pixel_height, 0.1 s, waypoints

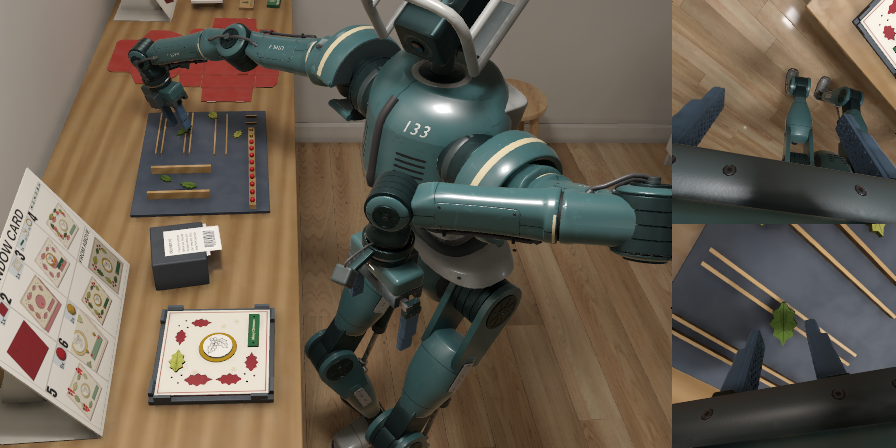R -368 1039 1605, 30 95 5, 79 -22 -57, 41. L 94 775 710, 0 100 0, -54 0 84, 110. Base. Camera 1084, 3 65 76, 100 -4 0

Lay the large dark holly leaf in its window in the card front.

R180126030500501500500 L379312309 B500500500
